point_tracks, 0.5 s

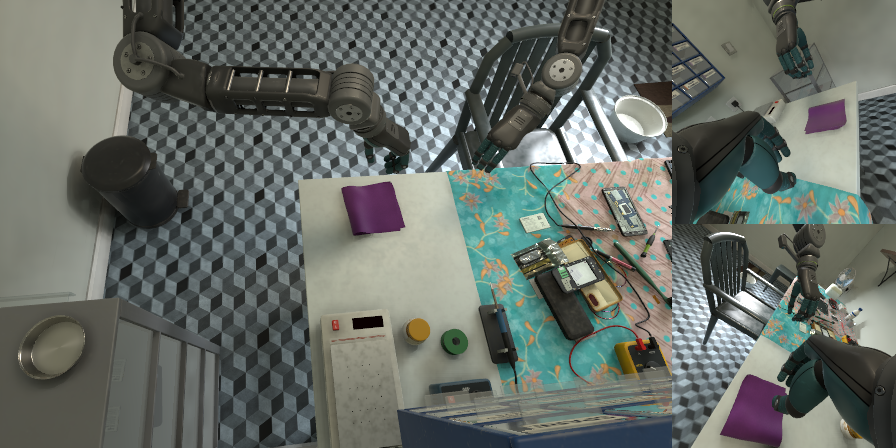R 96 -142 811, -17 40 90, 99 6 16, 21, tips 15 28 124, 21 65 125, 4 65 125, -13 66 121. L 347 -156 880, -20 54 82, 66 -54 52, 24, tips 15 -27 124, 21 -66 125, 4 -66 125, -13 -66 121. Base. Camera 859, 7 -40 -91
0: (396.4, 122.3, 0.703)
1: (369.9, 157.1, 0.808)
2: (388.3, 158.8, 0.814)
3: (0.015, 0.028, 0.124)
4: (0.021, 0.065, 0.125)
5: (0.004, 0.065, 0.125)
6: (-0.013, 0.066, 0.121)
10: (511.3, 118.2, 0.781)
11: (485.7, 153.0, 0.891)
12: (477.2, 161.4, 0.868)
13: (0.015, -0.027, 0.124)
14: (0.021, -0.066, 0.125)
15: (0.004, -0.066, 0.125)
16: (-0.013, -0.066, 0.121)
base: (0.000, 0.000, 0.000)

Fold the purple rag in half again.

done
